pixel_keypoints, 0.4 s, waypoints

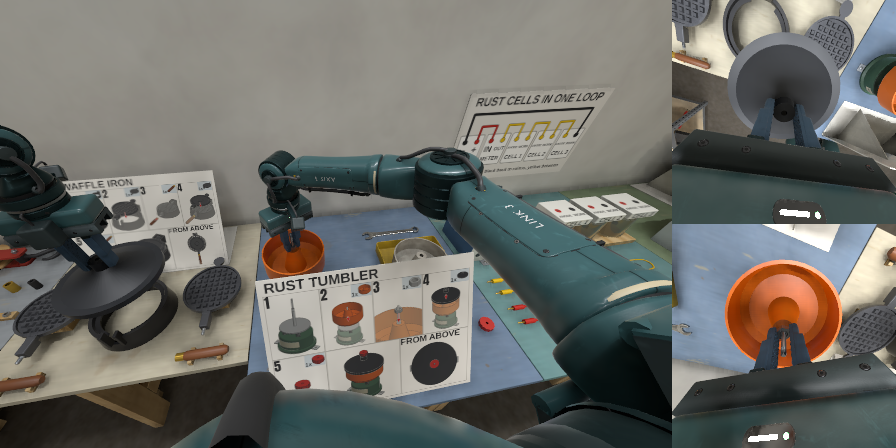R -112 51 612, 0 75 66, -76 43 -48, 16. L -422 65 429, 0 75 66, 96 -18 20, 27. Base. Head -16 41. Camera 620, 0 -76 -66

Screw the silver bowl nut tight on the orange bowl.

R449472500459527488451529513 L209473499270551493256555505 B500500500 E500500
